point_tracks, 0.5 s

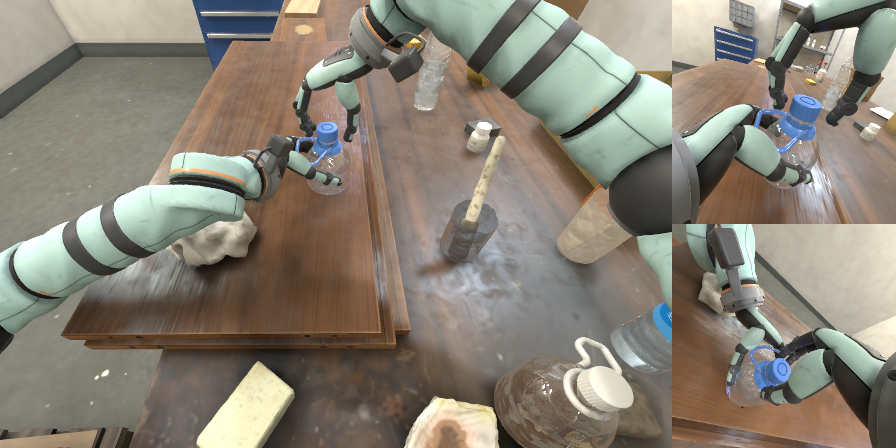R -11 -133 418, 0 64 77, -96 -23 18, 44, tips 13 11 105, 18 67 106, 3 67 105. L -14 -93 465, 83 13 55, 29 73 -61, 62, tips 14 -2 105, 17 -77 106, 4 -78 105. Camera 384, 1 -64 -77
0: (325.9, 34.0, 0.326)
1: (349.2, 133.5, 0.412)
2: (306.5, 126.0, 0.424)
3: (0.013, 0.011, 0.105)
4: (0.018, 0.067, 0.106)
5: (0.003, 0.067, 0.105)
10: (251.9, 143.2, 0.399)
11: (333.7, 181.4, 0.440)
12: (319.5, 149.4, 0.490)
13: (0.014, -0.002, 0.105)
14: (0.017, -0.077, 0.106)
15: (0.004, -0.078, 0.105)

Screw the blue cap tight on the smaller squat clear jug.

0: (324.8, 34.5, 0.327)
1: (347.2, 126.0, 0.426)
2: (304.5, 133.7, 0.412)
5: (0.003, 0.068, 0.105)
10: (251.7, 143.2, 0.399)
11: (332.1, 178.3, 0.444)
12: (320.5, 152.0, 0.486)
13: (0.015, -0.039, 0.099)
14: (0.016, -0.052, 0.104)
15: (0.003, -0.066, 0.104)
